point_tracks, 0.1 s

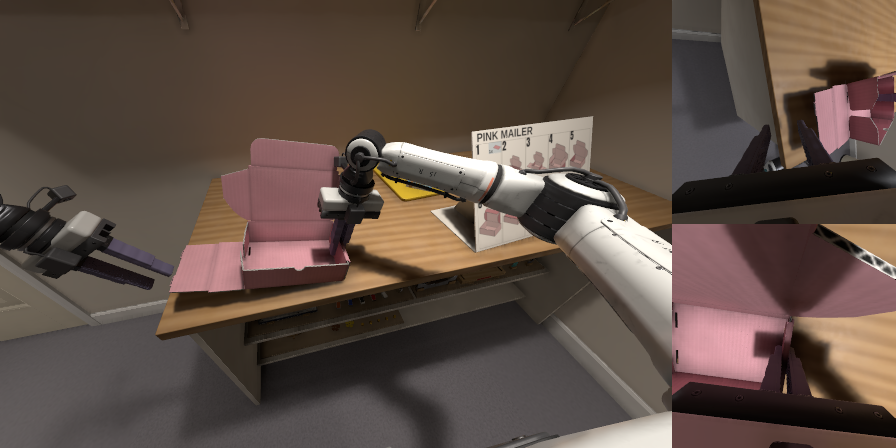R 2 62 562, -20 74 64, 95 0 30, 9. L -386 112 481, 47 54 70, 84 -52 -17, 50. Base. Head -14 40. Camera 1259, 0 -76 -65
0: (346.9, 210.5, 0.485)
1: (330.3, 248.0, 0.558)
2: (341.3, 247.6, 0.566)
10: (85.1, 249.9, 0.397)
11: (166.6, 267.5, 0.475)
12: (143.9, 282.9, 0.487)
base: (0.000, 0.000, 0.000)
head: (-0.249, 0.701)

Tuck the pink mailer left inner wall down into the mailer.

0: (346.8, 210.7, 0.486)
1: (330.7, 248.2, 0.559)
2: (340.9, 247.9, 0.567)
10: (97.7, 250.0, 0.403)
11: (176.0, 267.6, 0.481)
12: (153.1, 282.7, 0.493)
